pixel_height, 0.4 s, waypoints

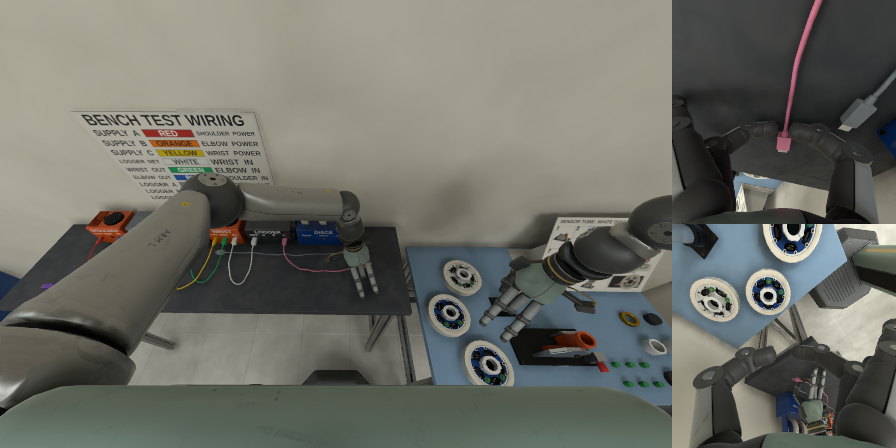R 401 540 208, -17 98 5, -59 -6 -80, 15, tips 0 -17 129, 23 103 129, 0 16 131, -23 99 133. L 79 703 371, 19 98 0, -26 5 96, 11, tips 0 15 128, 23 -102 130, 0 -14 130, -23 -101 131. Base. Head 0 51. Camera 703, 0 78 63, 100 0 0

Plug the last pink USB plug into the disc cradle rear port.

R499295163500500500501t500500500i500500500m500500500r500504496 L358266000495500499504t500504502i500499499m500500500r500497497 B500500500 E500499
